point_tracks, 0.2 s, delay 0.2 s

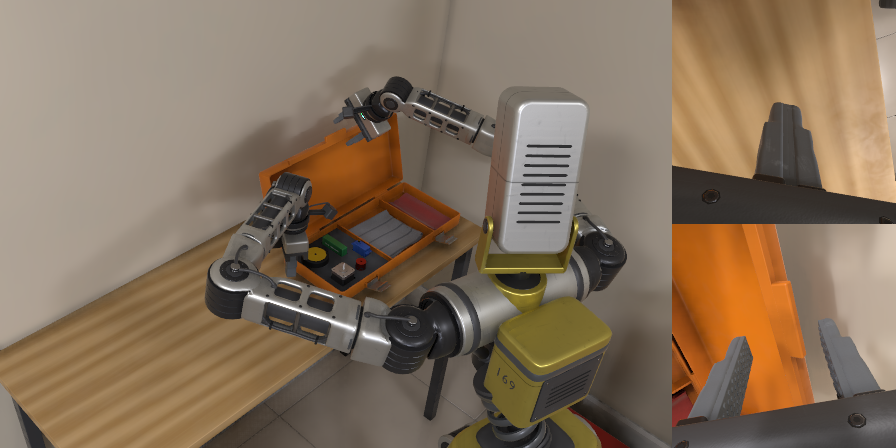R 23 -226 1814, -53 28 80, -50 -87 -2, 50. L -96 98 1595, -6 79 61, 24 61 -76, 0. Base. Camera 1208, 6 -79 -61
0: (372.5, 109.6, 1.717)
1: (351.6, 142.2, 1.814)
2: (337.2, 116.8, 1.813)
10: (291.2, 224.8, 1.521)
11: (290.7, 272.2, 1.587)
12: (288.9, 266.1, 1.602)
base: (0.000, 0.000, 0.000)

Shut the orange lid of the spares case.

0: (371.9, 110.1, 1.720)
1: (351.3, 143.2, 1.817)
2: (336.3, 116.7, 1.815)
10: (291.2, 224.8, 1.521)
11: (290.8, 272.2, 1.587)
12: (289.0, 266.1, 1.602)
